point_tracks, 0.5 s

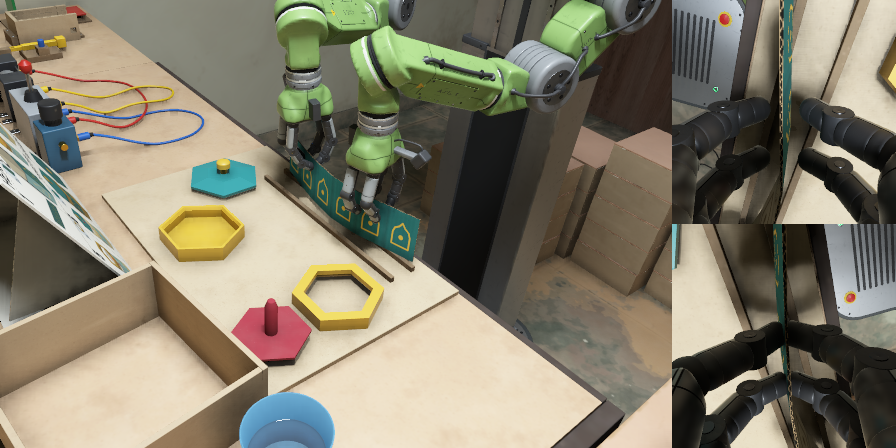R -51 -118 1090, 1 79 61, 91 -27 32, 0, tips 18 -5 145, 18 6 146, -18 8 145, -18 -3 145. L 61 -30 983, -1 77 64, -62 50 -61, 17, tips 18 17 146, 18 -17 146, -18 -17 146, -18 18 146. Base. Camera 634, 7 -81 -58
0: (303.8, 97.8, 1.016)
1: (301.8, 159.5, 1.087)
2: (311.9, 157.0, 1.093)
3: (0.018, -0.005, 0.145)
4: (0.018, 0.006, 0.146)
5: (-0.018, 0.008, 0.145)
6: (-0.018, -0.003, 0.145)
10: (375.6, 142.4, 0.906)
11: (365.1, 210.5, 0.971)
12: (378.3, 199.7, 0.994)
13: (0.018, 0.017, 0.146)
14: (0.018, -0.017, 0.146)
15: (-0.018, -0.017, 0.146)
16: (-0.018, 0.018, 0.146)
base: (0.000, 0.000, 0.000)

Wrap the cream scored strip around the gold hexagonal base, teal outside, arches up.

0: (304.8, 98.4, 1.016)
1: (301.9, 159.7, 1.087)
2: (312.0, 157.3, 1.094)
3: (0.018, 0.022, 0.127)
4: (0.018, -0.034, 0.113)
5: (-0.018, -0.030, 0.116)
6: (-0.018, 0.032, 0.118)
10: (377.7, 143.8, 0.906)
11: (378.6, 216.6, 0.958)
12: (392.0, 204.8, 0.982)
13: (0.019, 0.017, 0.147)
16: (-0.018, 0.017, 0.146)
